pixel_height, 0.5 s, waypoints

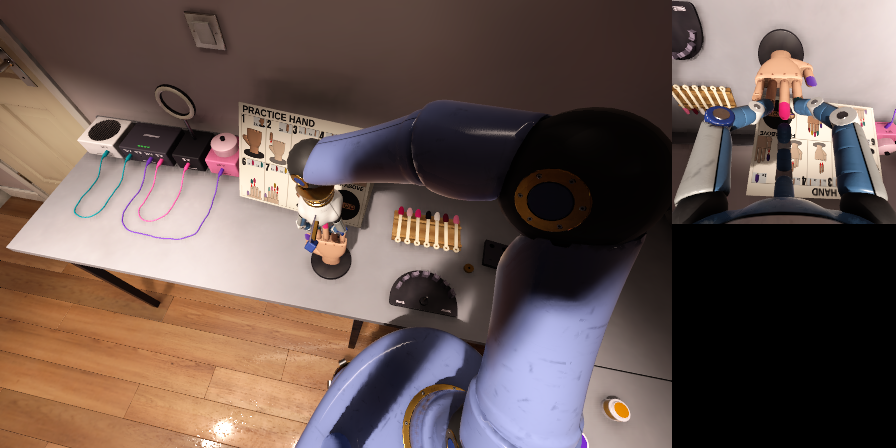R -26 591 357, 4 98 18, -78 -8 62, 28, tips 0 -22 146, 18 11 146, -19 11 146. Base. Head 33 59. Camera 825, 0 86 51, 100 0 0

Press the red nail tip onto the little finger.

R326216260500499501501t500500501i500500500m500500500 B500500500 E497500
